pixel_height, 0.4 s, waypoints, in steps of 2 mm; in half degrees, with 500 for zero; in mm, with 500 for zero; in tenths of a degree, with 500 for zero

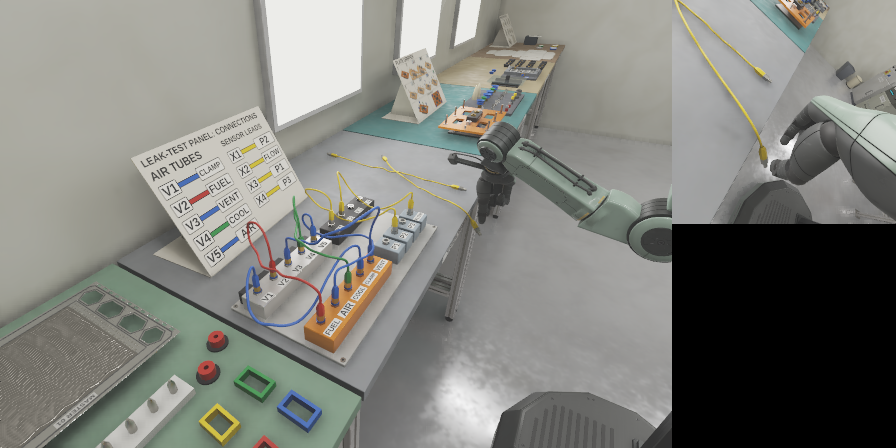R 402 541 872, -1 99 -10, 55 9 83, 17, tips 20 31 148, 20 81 150, 8 53 89, -13 48 79. Base. Camera 1410, -1 55 84, 100 2 0

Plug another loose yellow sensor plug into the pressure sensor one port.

R484214432483509523501t500500500i500500500m500500499r500500500 B500500500
